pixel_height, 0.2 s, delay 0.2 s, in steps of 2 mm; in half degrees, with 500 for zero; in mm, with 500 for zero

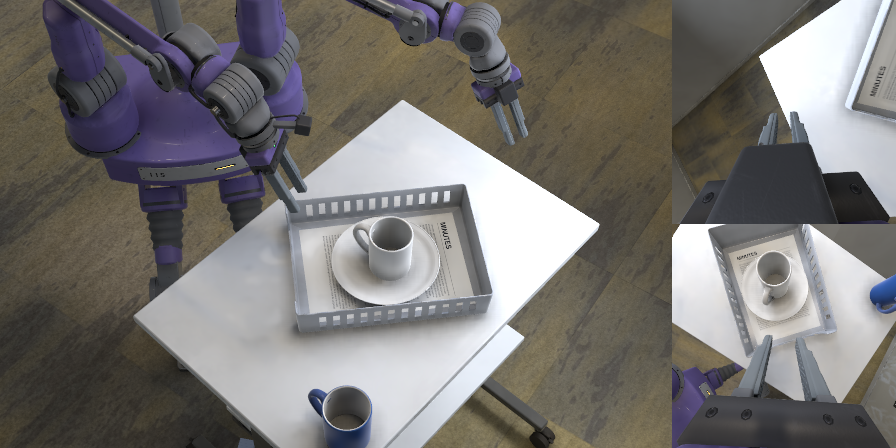R -94 1241 1019, 35 93 -9, -26 0 -97, 34. L 304 1299 1207, 37 91 -17, -86 26 -44, 17. Camera 2225, -2 79 61, 100 2 0

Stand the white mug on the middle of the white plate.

done
